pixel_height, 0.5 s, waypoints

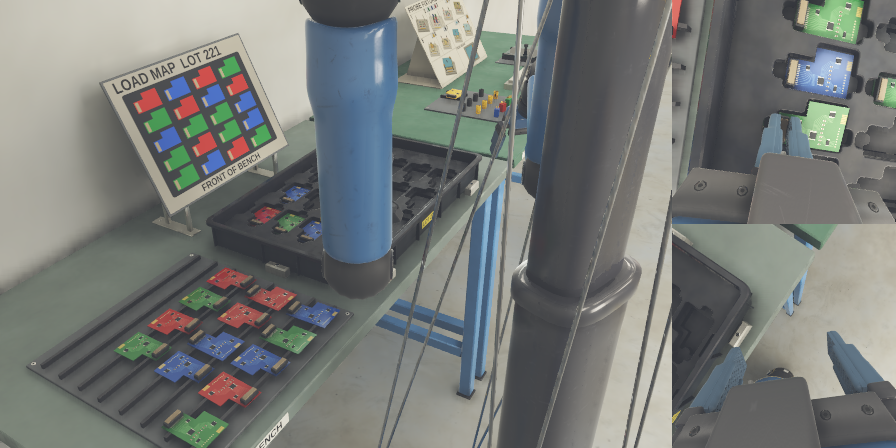R 392 615 1348, -8 90 43, 98 0 19, 94. L -35 675 1079, -35 91 24, 54 -1 84, 10. Base. Camera 729, -2 51 86, 100 4 0

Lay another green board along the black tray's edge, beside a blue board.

R515146114 L332239046492501491515 B500500500
